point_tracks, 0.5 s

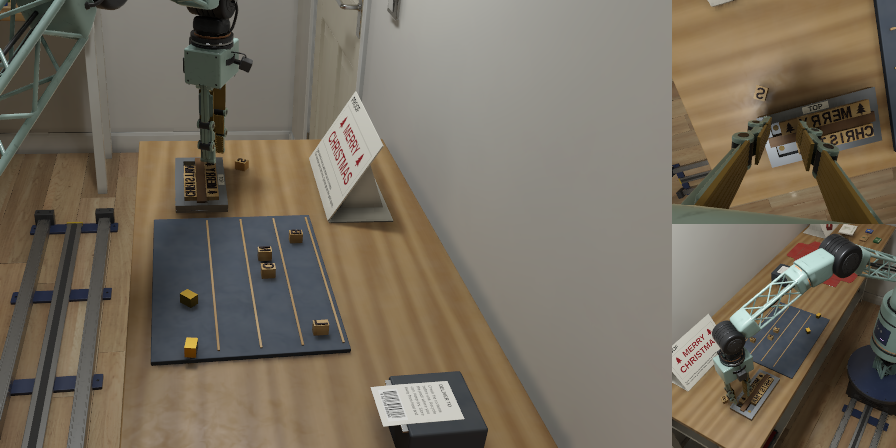R -278 -174 1740, -7 86 50, -22 48 -85, 45. Base. Camera 820, 7 -86 -51
0: (211.5, 95.9, 1.680)
1: (217.0, 140.5, 1.768)
2: (206.6, 151.9, 1.712)
base: (0.000, 0.000, 0.000)

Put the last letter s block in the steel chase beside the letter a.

0: (227.1, 94.7, 1.696)
1: (221.2, 138.8, 1.780)
2: (233.4, 150.1, 1.733)
